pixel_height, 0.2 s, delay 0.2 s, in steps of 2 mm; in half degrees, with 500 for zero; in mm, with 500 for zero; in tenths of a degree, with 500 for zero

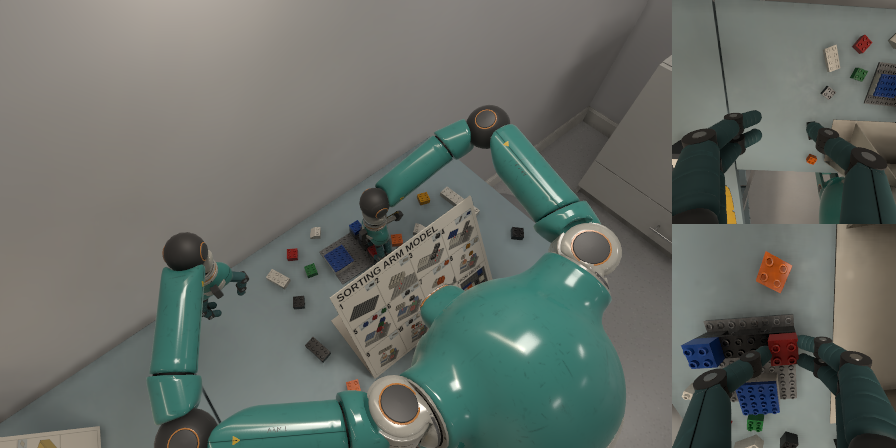R 13 1073 549, 0 100 0, 53 0 -85, 25, tips 0 -21 144, 12 21 146, -12 21 146. L -323 869 333, 0 100 0, 81 0 59, 49, tips 0 34 145, 12 -32 146, -12 -32 146. Base. Camera 1932, -8 86 51, 100 9 0

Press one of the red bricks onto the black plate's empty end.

R374248427500500500485t500525489i500479492m500479492 L226299531500500500501t500500500i500500500m500500500 B500500500
